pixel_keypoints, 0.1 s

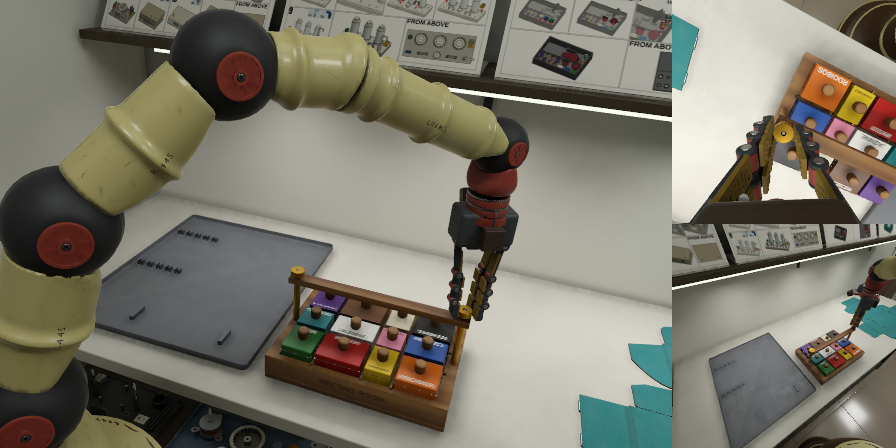R 217 134 891, -6 89 45, -99 1 -15, 23. Base. Camera 1545, 6 -89 -45

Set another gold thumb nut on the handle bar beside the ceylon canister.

R641524500634618495621616505 B500500500
